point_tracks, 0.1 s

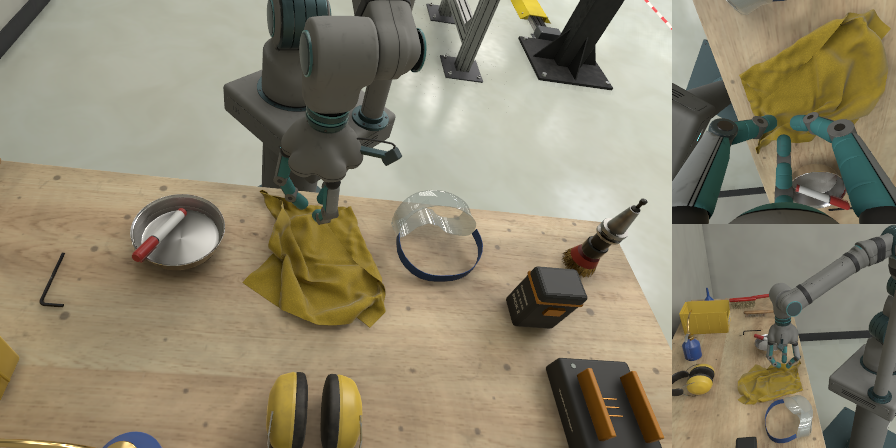R -37 -35 752, -13 61 78, -63 56 -54, 22, tips 0 -22 178, 18 10 178, -17 10 178. Camera 654, 15 -61 -78
0: (320.9, 150.9, 0.658)
1: (321.5, 196.1, 0.764)
2: (305.3, 209.2, 0.741)
3: (0.000, -0.022, 0.178)
4: (0.018, 0.010, 0.178)
5: (-0.017, 0.010, 0.178)

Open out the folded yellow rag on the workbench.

0: (321.9, 153.0, 0.669)
1: (322.3, 196.4, 0.776)
2: (306.3, 211.2, 0.751)
3: (0.000, -0.023, 0.179)
4: (0.020, 0.012, 0.179)
5: (-0.019, 0.011, 0.179)
